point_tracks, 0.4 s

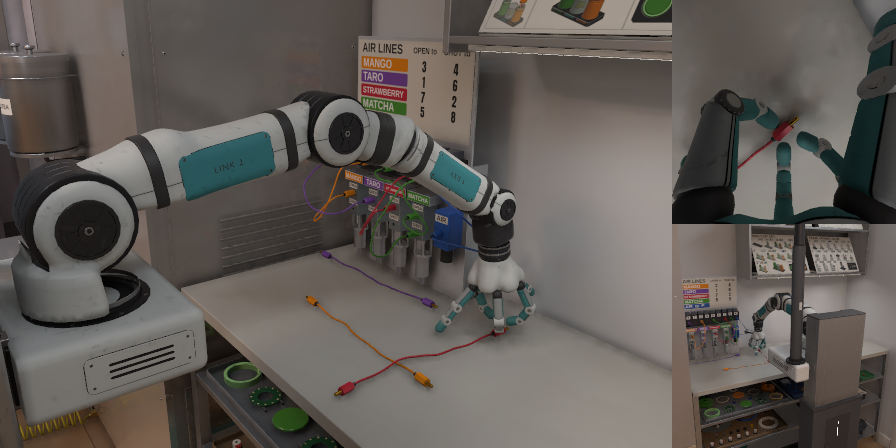R 325 197 1207, 15 92 37, 41 28 -87, 30, tips 0 -23 133, 113 -37 129, 14 19 133, -14 19 133, -113 -37 129. Base. Camera 594, 0 -95 -32
0: (494.4, 268.1, 1.163)
1: (489.6, 316.4, 1.229)
2: (505.8, 327.0, 1.185)
3: (0.000, -0.023, 0.133)
4: (0.113, -0.037, 0.129)
5: (0.014, 0.019, 0.133)
6: (-0.014, 0.019, 0.133)
7: (-0.113, -0.037, 0.129)
base: (0.000, 0.000, 0.000)

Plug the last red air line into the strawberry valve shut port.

0: (495.8, 267.9, 1.160)
1: (491.1, 316.5, 1.225)
2: (507.3, 327.0, 1.181)
5: (0.014, 0.019, 0.132)
7: (-0.113, -0.036, 0.129)
